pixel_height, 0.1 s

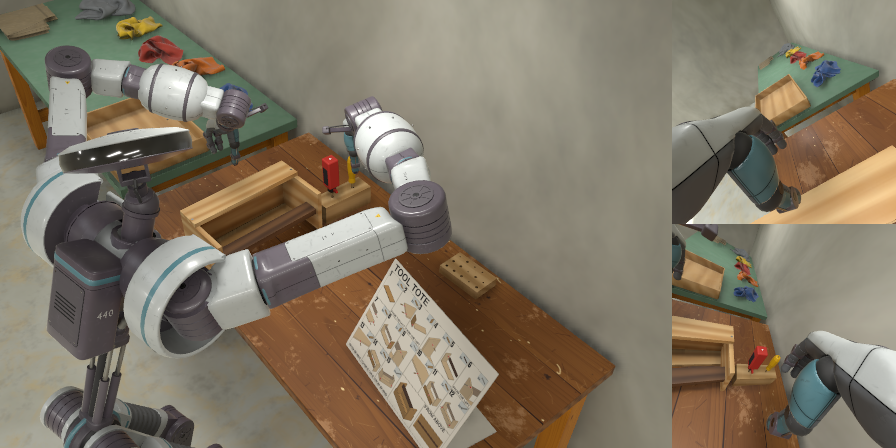R 35 1136 1591, 2 100 6, -6 -6 100, 74, tips 21 10 153, 30 105 155, 6 105 154. L -357 1206 1716, -1 100 1, 66 2 -76, 71, tips 22 -13 153, 30 -104 154, 6 -104 154. Base. Camera 1500, -1 66 75, 100 1 0

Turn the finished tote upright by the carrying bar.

R362164371499506501501t500500500i500500500m500500500 L235161289499500500501t500501500i500500500m500500500 B500500500
